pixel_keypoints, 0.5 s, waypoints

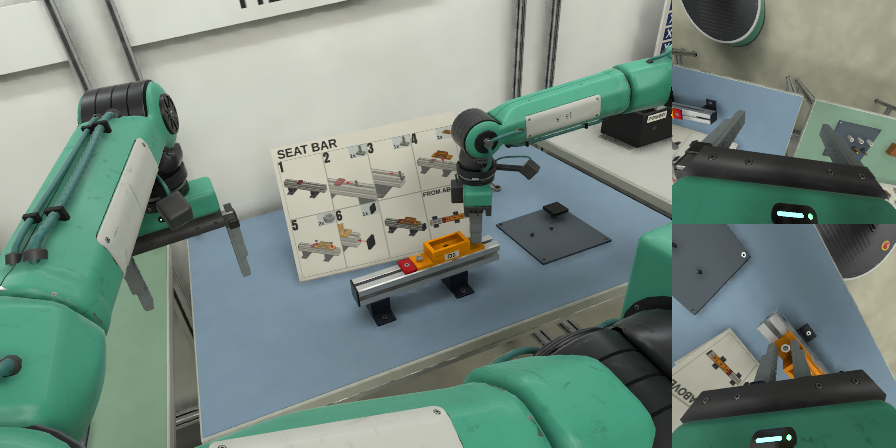R 274 17 919, 15 83 54, -18 56 -81, 20. L -172 70 577, 15 83 53, -92 32 -22, 110. Base. Camera 1520, -15 -83 -54

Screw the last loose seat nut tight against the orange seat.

R636440505635515496636524514 L326459500307611500411557500 B500500500
